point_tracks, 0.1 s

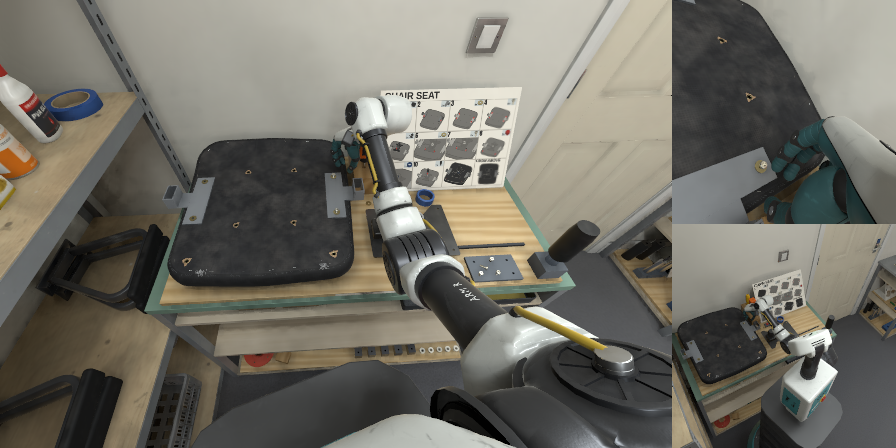R 25 -163 788, -4 62 78, -66 -61 45, 24, tips 15 27 124, 24 66 125, 6 66 125, -10 40 66, -21 39 60. Base. Head -20 50. Camera 677, 0 -63 -78
0: (347.6, 125.6, 0.695)
1: (349.6, 168.2, 0.779)
2: (339.0, 160.1, 0.798)
3: (0.015, 0.027, 0.124)
4: (0.024, 0.066, 0.125)
5: (0.006, 0.066, 0.125)
6: (-0.010, 0.040, 0.066)
7: (-0.021, 0.039, 0.060)
base: (0.000, 0.000, 0.000)
head: (-0.348, 0.873)

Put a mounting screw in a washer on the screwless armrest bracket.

0: (356.1, 129.5, 0.683)
1: (356.6, 172.7, 0.766)
2: (347.5, 163.6, 0.788)
4: (0.024, 0.067, 0.125)
5: (0.006, 0.067, 0.125)
